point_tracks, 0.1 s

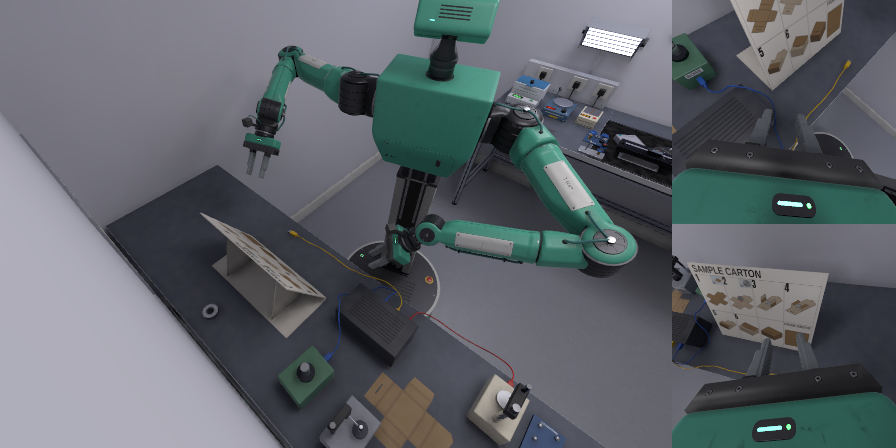R -269 -171 1070, -25 96 10, -93 -27 23, 36. L 116 108 990, -68 44 59, 9 -74 66, 36. Base. Camera 1879, 1 -66 -75
0: (262.9, 136.4, 1.058)
1: (262.0, 173.8, 1.063)
2: (247.4, 169.9, 1.076)
10: (403.6, 242.0, 0.919)
11: (372.6, 250.7, 1.008)
12: (372.4, 265.4, 0.971)
base: (0.000, 0.000, 0.000)

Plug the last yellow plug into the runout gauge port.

0: (262.7, 136.2, 1.059)
1: (261.8, 173.6, 1.064)
2: (247.2, 169.7, 1.077)
10: (403.2, 241.6, 0.920)
11: (372.3, 250.4, 1.009)
12: (372.1, 265.0, 0.972)
base: (0.000, 0.000, -0.091)
